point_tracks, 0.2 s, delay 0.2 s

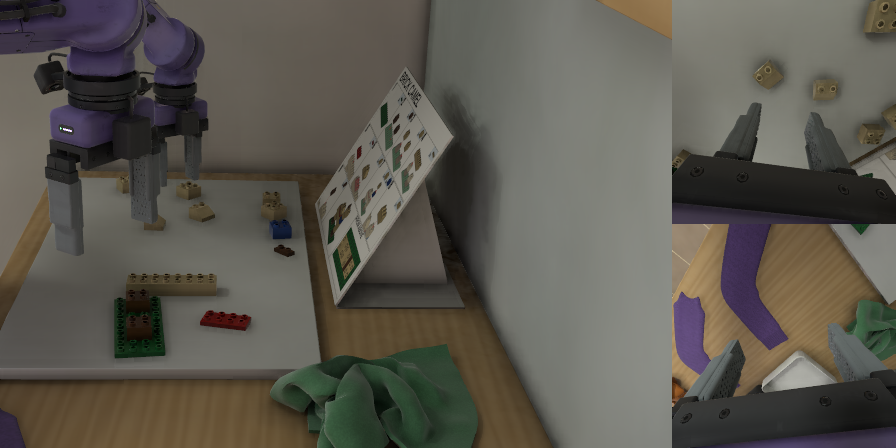R -224 0 1012, -4 93 37, 53 -29 80, 94. L -261 -81 1682, -4 93 36, 77 -20 61, 50. Base. Camera 662, 5 -93 -37
0: (102.2, 104.7, 0.968)
1: (64.6, 240.9, 0.967)
2: (146.2, 207.1, 1.058)
10: (174.2, 101.8, 1.639)
11: (193.7, 169.8, 1.703)
12: (156.5, 177.2, 1.660)
base: (0.000, 0.000, 0.000)

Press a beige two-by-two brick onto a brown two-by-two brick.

0: (102.2, 104.7, 0.968)
1: (64.6, 241.0, 0.967)
2: (146.2, 207.2, 1.058)
10: (182.5, 87.7, 1.734)
11: (198.9, 151.7, 1.802)
12: (166.9, 159.6, 1.753)
